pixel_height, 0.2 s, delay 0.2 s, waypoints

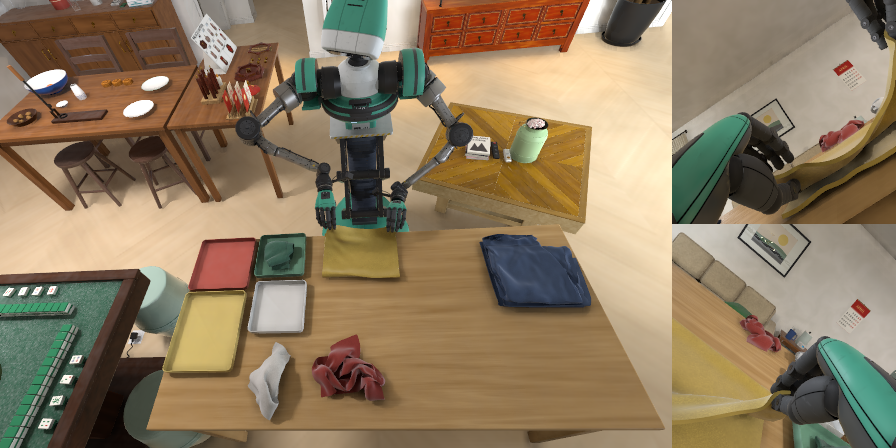R -106 989 760, 4 83 -56, 5 -56 -83, 0, tips 13 38 125, 21 51 126, 4 49 127, -13 47 122, -27 49 109. L 118 1065 785, -19 47 -86, 10 88 46, 19, tips 15 -28 124, 21 -62 125, 4 -62 125, -13 -61 122, -28 -64 109. Base. Camera 1108, -7 79 61, 100 9 0

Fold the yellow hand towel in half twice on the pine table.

R332225119t505526490i499487495m501492496r500500500l500500500 L389228043500500500492t500496500i500505500m500505500r500506500l500505500 B500500500
